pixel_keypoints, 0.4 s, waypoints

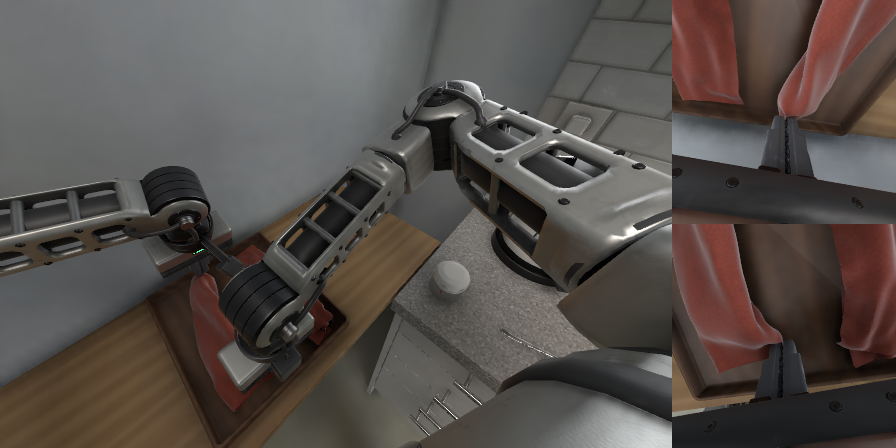R -97 216 392, -13 67 73, 70 -46 54, 2. L -256 81 468, -30 54 79, -70 43 -56, 2. Base. Head -22 45. Camera 449, 0 -71 -71

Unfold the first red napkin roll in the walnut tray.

R433661503435706507443695500 L354514502356569497371556504 B500500500 E500500
